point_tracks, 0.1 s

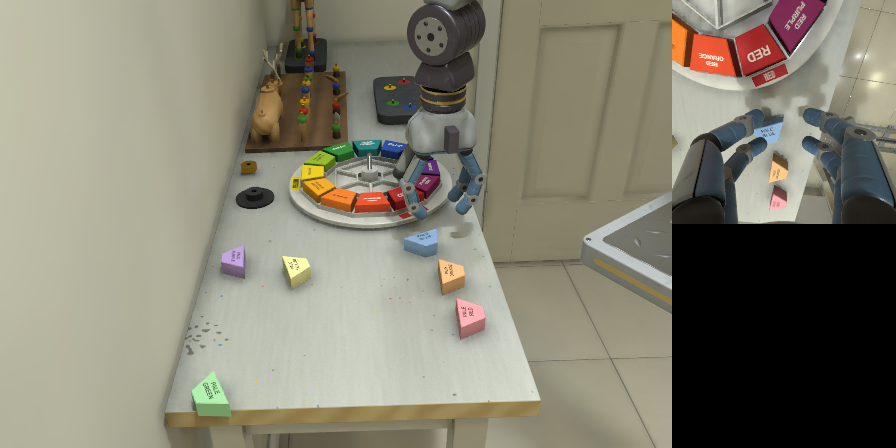R 148 -33 945, 4 84 54, 98 -13 12, 43, tips 19 -29 147, 18 29 147, -18 29 146, -18 -29 146. Base. Camera 550, -5 -84 -54
0: (440.5, 124.6, 0.880)
1: (415.8, 203.0, 0.941)
2: (457.3, 197.7, 0.949)
3: (0.019, -0.029, 0.147)
4: (0.018, 0.029, 0.147)
5: (-0.018, 0.029, 0.146)
6: (-0.018, -0.029, 0.146)
base: (0.000, 0.000, 0.000)

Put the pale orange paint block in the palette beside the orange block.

0: (446.6, 140.1, 0.838)
1: (419.9, 220.4, 0.901)
2: (464.5, 216.9, 0.904)
6: (-0.018, -0.029, 0.147)
